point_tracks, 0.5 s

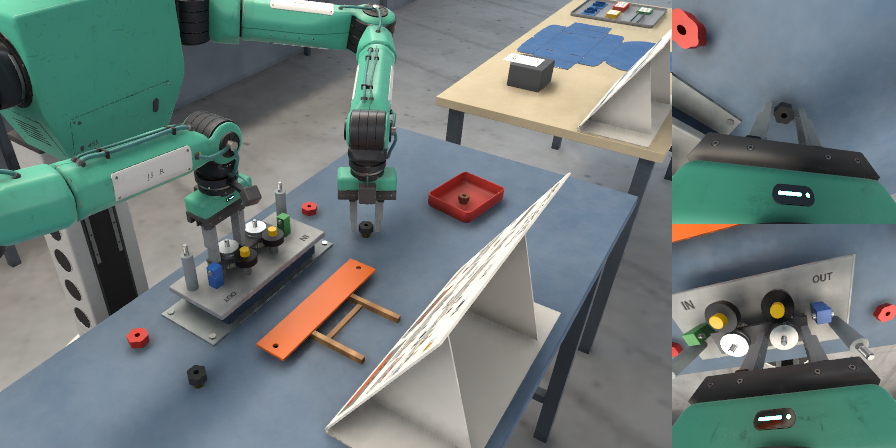R -189 38 1036, 1 82 57, -58 47 -66, 50. L 60 1 1195, 1 82 58, 100 1 -3, 36. Base. Camera 713, -1 -82 -57
0: (217.4, 185.7, 0.968)
1: (239.8, 235.2, 1.059)
2: (211.3, 255.1, 1.013)
10: (366.2, 171.6, 1.125)
11: (378.9, 223.7, 1.194)
12: (351.0, 223.5, 1.195)
base: (0.000, 0.000, 0.000)

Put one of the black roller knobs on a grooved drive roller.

0: (217.2, 185.7, 0.967)
1: (239.7, 235.2, 1.059)
2: (211.2, 255.1, 1.013)
10: (366.1, 172.1, 1.126)
11: (373.8, 224.1, 1.195)
12: (356.0, 224.0, 1.196)
